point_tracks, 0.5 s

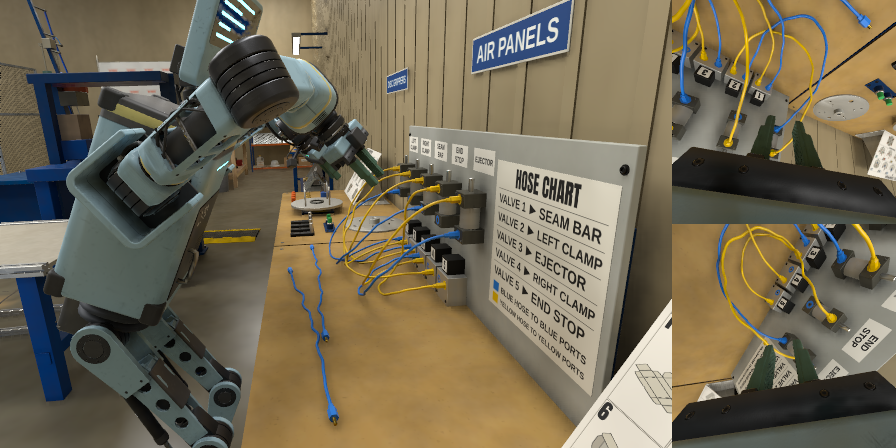R 87 -107 923, 68 68 29, 41 -67 61, 25. L -5 -155 1306, 60 65 46, -44 -22 87, 25. Base. Camera 466, -3 -97 -26
0: (337.6, 135.6, 0.888)
1: (370.1, 181.5, 0.909)
2: (377.4, 169.2, 0.937)
10: (309.5, 145.9, 1.251)
11: (330.3, 173.1, 1.326)
12: (336.5, 174.8, 1.286)
base: (0.000, 0.000, 0.000)

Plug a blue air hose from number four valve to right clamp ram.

0: (330.9, 157.7, 0.822)
1: (358.7, 212.2, 0.814)
2: (372.8, 201.3, 0.839)
10: (299.7, 157.9, 1.203)
11: (314.0, 184.8, 1.297)
12: (324.5, 186.1, 1.267)
